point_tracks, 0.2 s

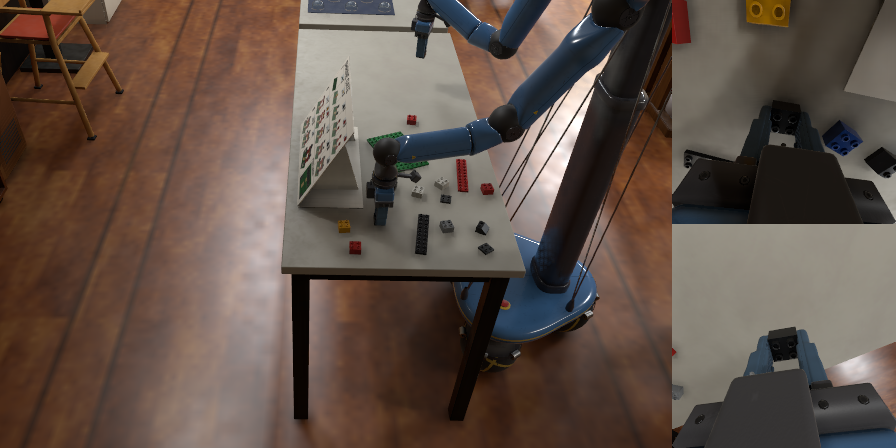R 311 -630 2296, -4 73 68, 31 -64 71, 30. L 125 -21 1781, -4 74 67, -3 -67 74, 30. Base. Camera 1203, 4 -74 -67
0: (424.6, 18.6, 2.215)
1: (418.8, 53.1, 2.278)
2: (421.7, 47.0, 2.314)
10: (383.0, 182.3, 1.700)
11: (378.6, 209.6, 1.800)
12: (380.1, 221.5, 1.763)
base: (0.000, 0.000, 0.000)

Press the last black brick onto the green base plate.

0: (423.6, 20.3, 2.205)
1: (418.9, 53.1, 2.279)
2: (419.6, 50.6, 2.293)
10: (383.1, 182.4, 1.700)
11: (379.1, 213.2, 1.789)
12: (379.7, 217.9, 1.774)
